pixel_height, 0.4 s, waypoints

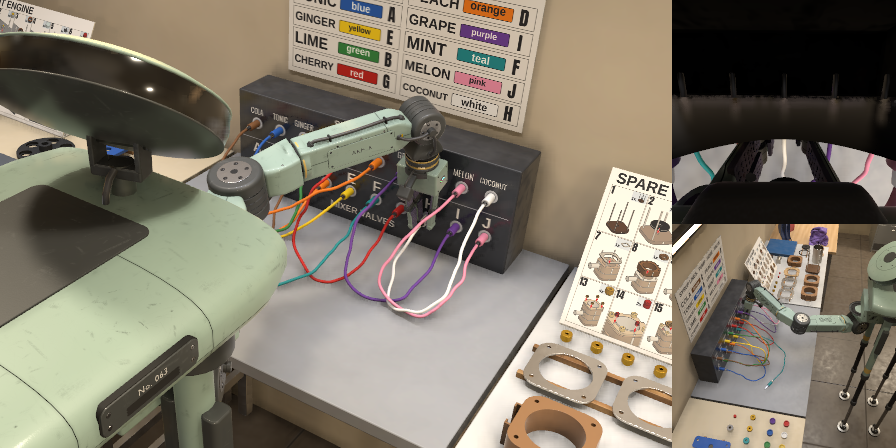R 213 836 1393, 13 97 22, 85 0 -52, 21. Base. Camera 923, 2 52 85, 100 -4 0

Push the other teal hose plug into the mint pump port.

R422211102501500500506 B500500500
